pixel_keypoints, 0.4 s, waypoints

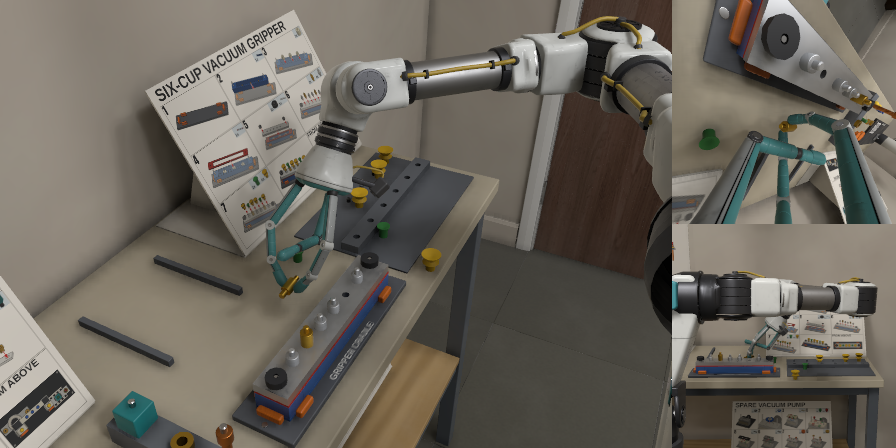R -62 86 948, -29 95 9, -46 -6 -89, 41, tips 0 53 154, 13 5 199, -13 5 199. Base. Camera 659, -2 -81 -59

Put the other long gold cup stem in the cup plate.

R473464407484561457462582484t500500500i491498497m509498497 B500500500
